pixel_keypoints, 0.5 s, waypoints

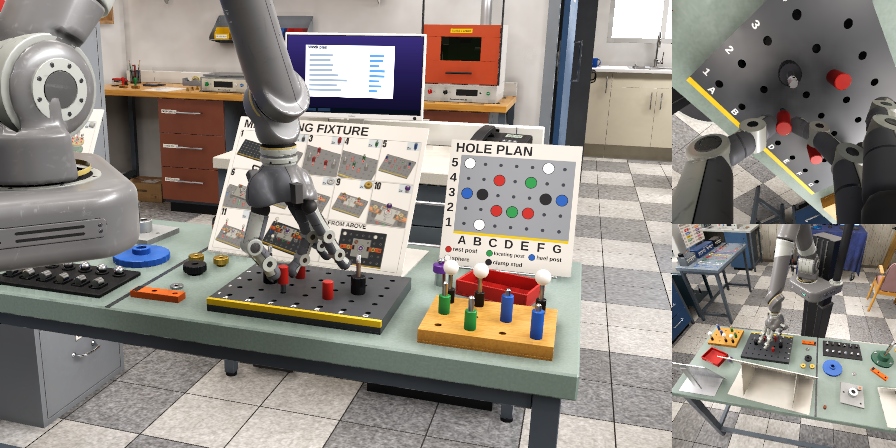R -88 70 1238, 2 96 27, 85 -16 50, 12, tips 0 -19 175, 30 103 173, 0 16 177, -30 102 174. Base. Camera 440, 1 -97 -26

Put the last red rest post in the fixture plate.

R444468503441574505452570500t500513495i500505496m500479491r500506496 B500500500
